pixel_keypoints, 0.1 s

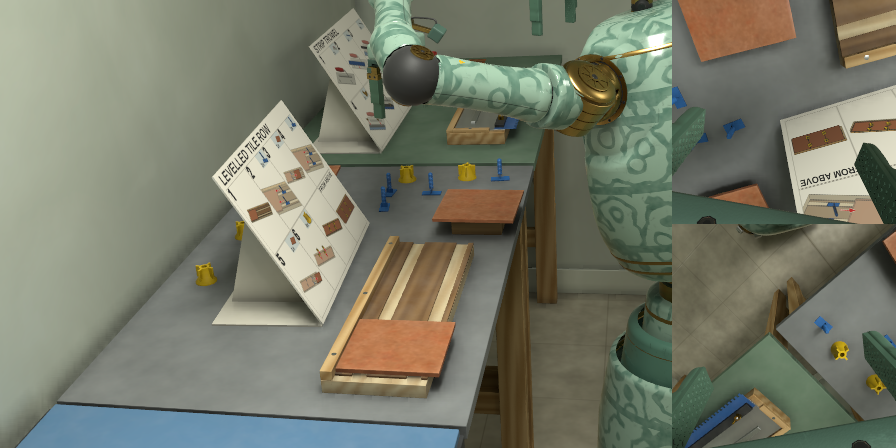R 437 -403 2093, 10 92 38, -69 34 -64, 110. L 120 -223 1925, 10 92 38, -69 34 -64, 110. Base. Camera 799, -10 -92 -38

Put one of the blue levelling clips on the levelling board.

R714124500 L558223500540332500586305500 B498507484
